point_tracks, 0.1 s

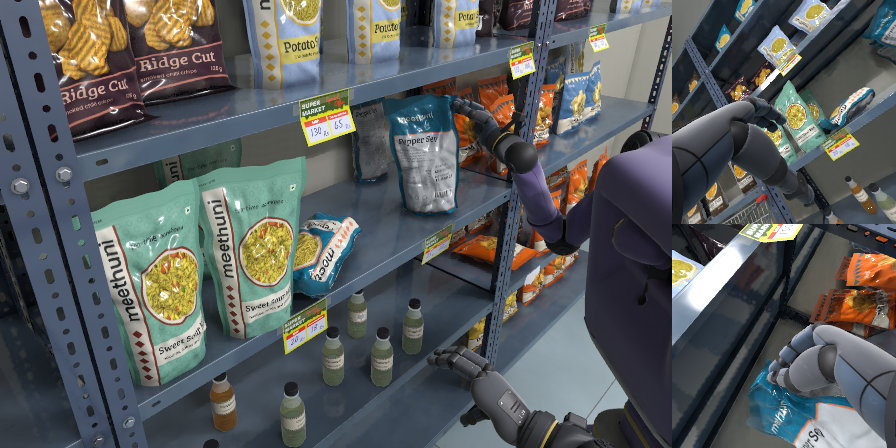R 293 -283 1292, -90 -44 6, 27 -45 85, 0, tips 22 32 107, 26 40 105, 7 40 105. L 171 240 777, -63 21 75, 42 90 9, 83, tips 17 11 104, 26 -92 107, 7 -92 107. Camera 1547, -1 -89 -46
0: (501.9, 126.8, 1.285)
1: (456.1, 106.6, 1.284)
2: (456.7, 104.4, 1.301)
3: (0.022, 0.032, 0.107)
4: (0.026, 0.040, 0.105)
5: (0.007, 0.040, 0.105)
10: (526.8, 389.9, 0.687)
11: (466.8, 419.0, 0.782)
12: (438.5, 357.2, 0.772)
13: (0.017, 0.011, 0.104)
14: (0.026, -0.092, 0.107)
15: (0.007, -0.092, 0.107)

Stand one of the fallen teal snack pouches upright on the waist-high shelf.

0: (502.8, 128.2, 1.287)
1: (457.0, 108.0, 1.285)
2: (457.6, 105.8, 1.302)
3: (0.018, 0.036, 0.103)
4: (0.026, 0.046, 0.105)
5: (0.007, 0.049, 0.106)
10: (526.8, 389.8, 0.687)
11: (466.8, 418.9, 0.782)
12: (438.5, 357.0, 0.772)
